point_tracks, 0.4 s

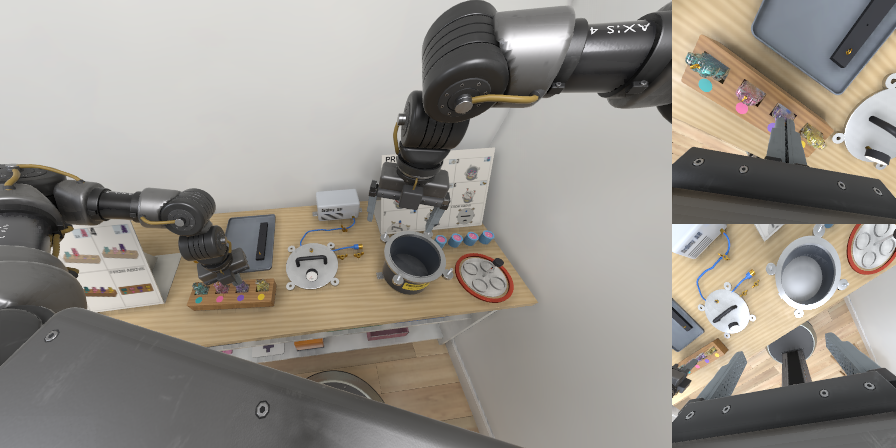R 133 -8 468, 0 64 77, 97 19 -16, 110. L -293 168 661, -1 60 80, 89 -35 27, 1. Base. Camera 1488, 0 -64 -77
0: (414.2, 172.1, 0.377)
1: (367.8, 213.3, 0.479)
2: (430.9, 224.9, 0.458)
10: (219.3, 260.7, 0.565)
11: (239.4, 278.3, 0.664)
12: (232.2, 281.4, 0.658)
base: (0.000, 0.000, 0.000)

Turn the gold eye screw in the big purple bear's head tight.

0: (414.2, 172.3, 0.376)
1: (367.8, 213.4, 0.479)
2: (430.9, 225.0, 0.458)
10: (219.3, 260.8, 0.565)
11: (242.2, 277.2, 0.666)
12: (229.4, 282.6, 0.656)
